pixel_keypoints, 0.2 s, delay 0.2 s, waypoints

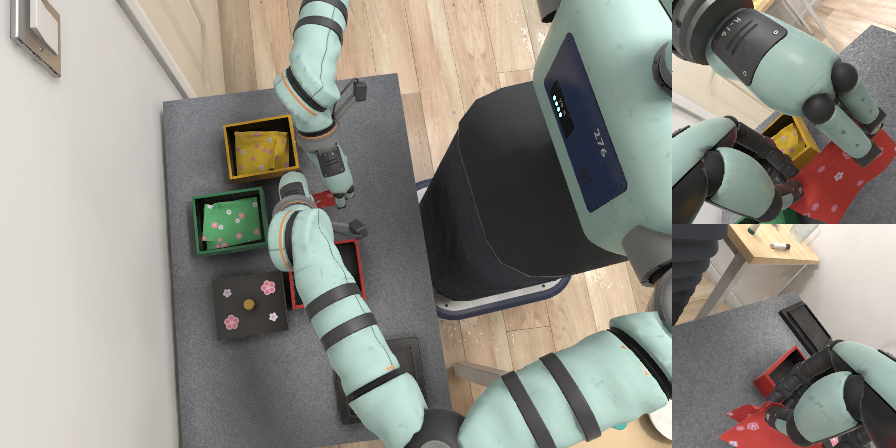R 7 -60 846, 3 20 98, 30 93 -20, 0, tips 12 37 102, 18 46 104, 4 48 104. L -57 -37 835, 2 21 98, 30 93 -20, 0, tips 14 -37 102, 18 -48 104, 4 -46 104. Base. Camera 918, -2 -21 -98

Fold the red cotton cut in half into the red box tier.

R502452506502471505504489505t502507497i500494498m500500500 L454465510462504508460482509t500495498i500506498m500500499 B500501500
